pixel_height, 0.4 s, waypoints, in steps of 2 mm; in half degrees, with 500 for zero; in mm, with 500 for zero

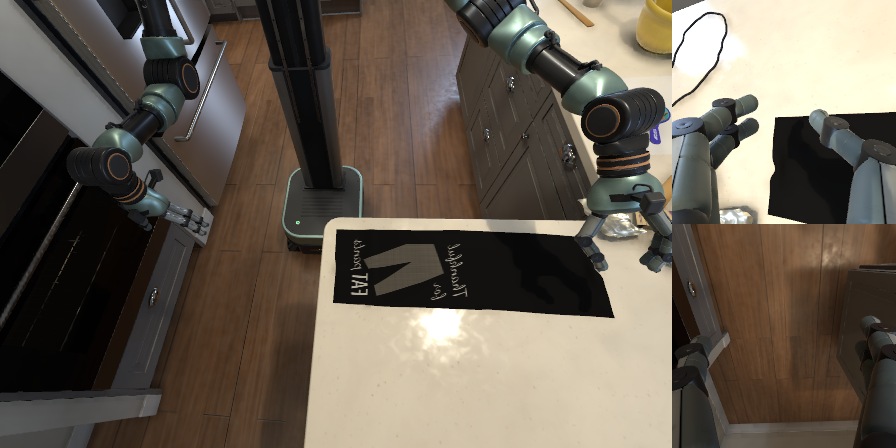R -458 622 346, 0 100 0, 100 0 -6, 126, tips 0 -75 146, 12 74 147, -12 74 147. L 437 506 181, 18 65 -74, -94 34 7, 45, tips 0 32 146, 12 -31 147, -12 -31 147. Camera 1586, -8 88 47, 100 9 0

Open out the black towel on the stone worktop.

R173226482500500500500 L521234545526494528499t500500500i500500500m500500500
